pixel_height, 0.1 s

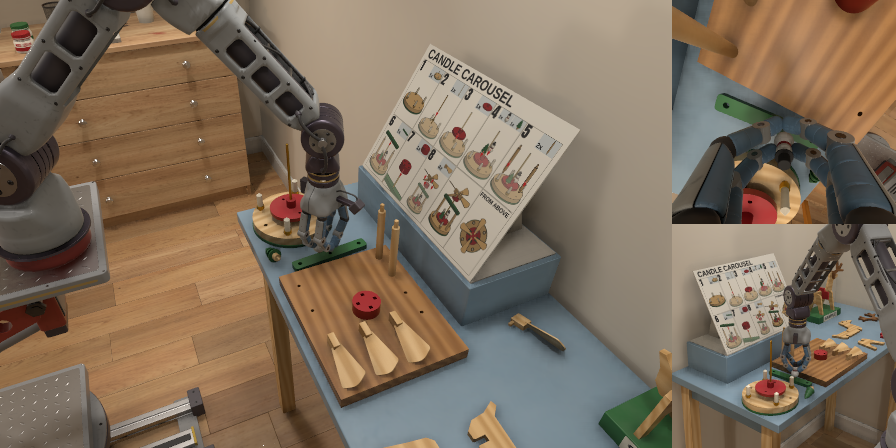R -25 669 794, 0 100 0, -59 0 -81, 0, tips 18 -7 143, 18 5 142, -18 14 146, -18 -15 146. Base. Camera 727, 0 62 79, 100 0 0

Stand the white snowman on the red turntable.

R324235072t500503499i500495498m500485494r500515494
